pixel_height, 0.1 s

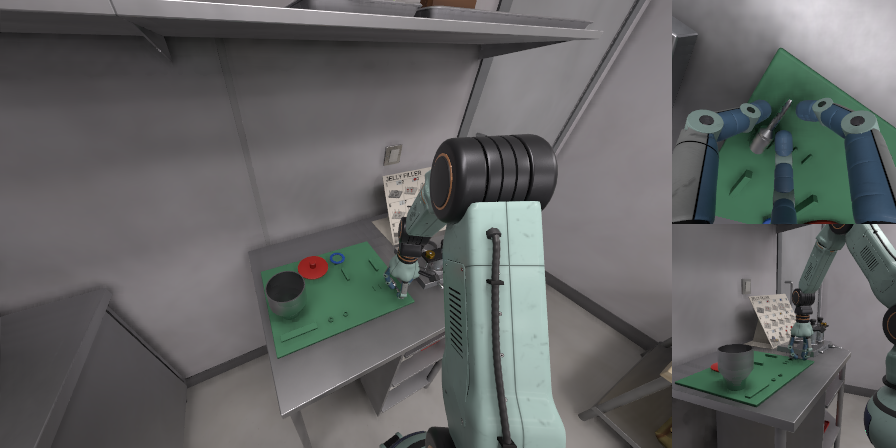R 212 631 476, 0 100 0, -90 0 -43, 27, tips 0 -22 147, 18 11 146, -19 11 147. Base. Camera 665, 0 60 80, 100 0 0

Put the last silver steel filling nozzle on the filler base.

R397288030500500500501t500500500i500500500m500500500 B500500500
